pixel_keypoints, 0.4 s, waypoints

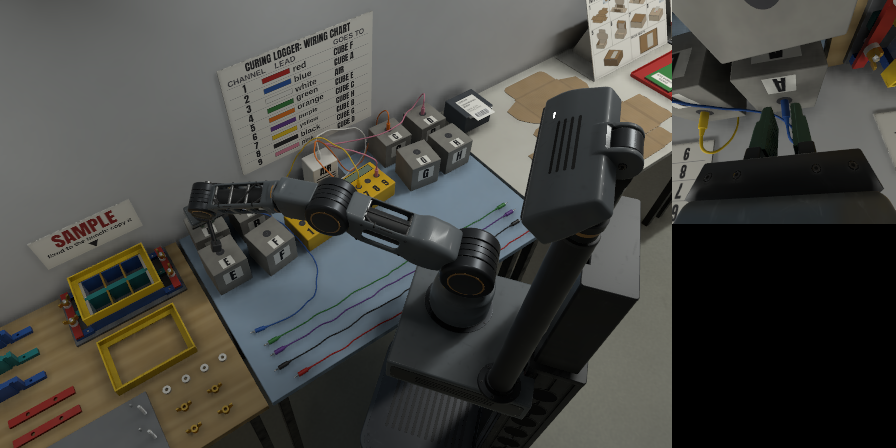R -358 -16 1431, -23 22 95, -84 44 -31, 19. Base. Camera 1242, -4 -62 -78

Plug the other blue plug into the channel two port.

R375478454381494457367503457 B500500500
